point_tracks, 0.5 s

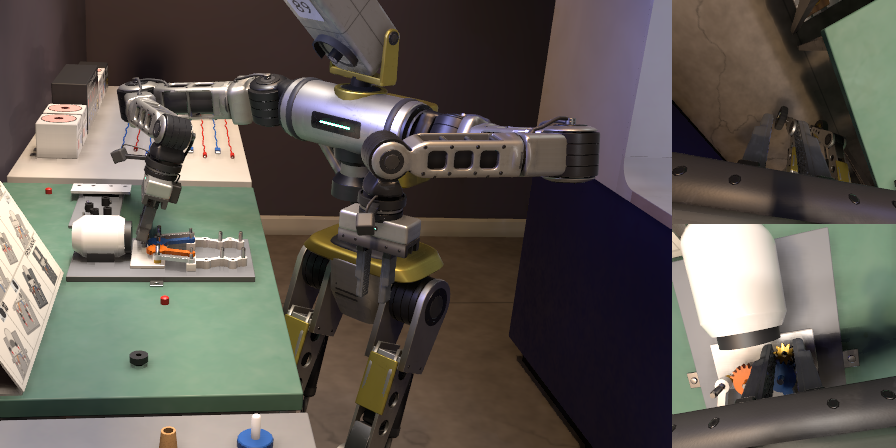R -376 16 1686, -33 91 25, -21 -33 92, 21. L 56 99 1291, -7 94 33, -85 -23 47, 26. Base. Camera 1547, 7 -94 -33
0: (159.0, 174.5, 1.655)
1: (141.7, 235.1, 1.667)
2: (141.6, 227.9, 1.705)
10: (379.6, 213.7, 1.251)
11: (359.1, 285.8, 1.301)
12: (386.2, 294.0, 1.280)
base: (0.000, 0.000, 0.000)

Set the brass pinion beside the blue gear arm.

0: (159.6, 177.0, 1.656)
1: (141.8, 236.4, 1.673)
2: (141.7, 230.9, 1.701)
